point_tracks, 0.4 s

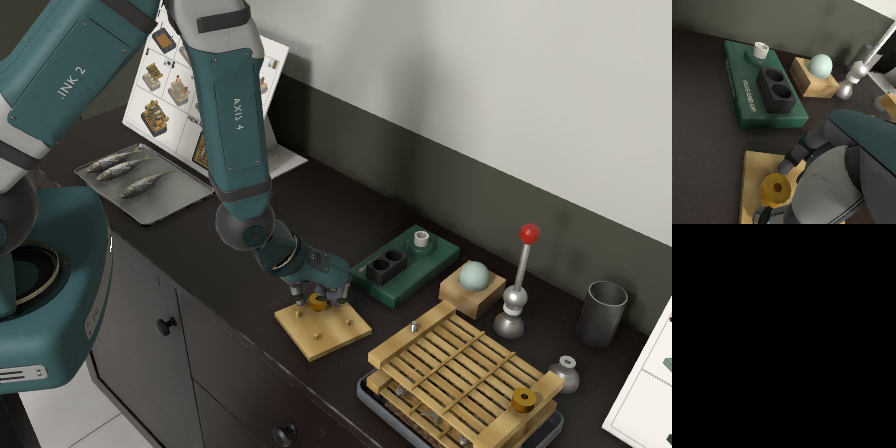R -26 117 1045, -11 62 78, 99 4 11, 24, tips 15 20 124, 15 74 126, 6 43 74. Base. Camera 1597, 1 -80 -60
0: (325.5, 253.2, 0.951)
1: (304.1, 298.1, 1.042)
2: (332.0, 298.9, 1.047)
3: (0.015, 0.020, 0.124)
4: (0.015, 0.074, 0.126)
5: (0.006, 0.043, 0.074)
base: (0.000, 0.000, 0.000)

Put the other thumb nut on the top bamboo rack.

0: (325.5, 253.2, 0.951)
1: (307.0, 298.2, 1.043)
2: (329.0, 298.8, 1.046)
3: (0.015, 0.026, 0.125)
4: (0.015, 0.065, 0.126)
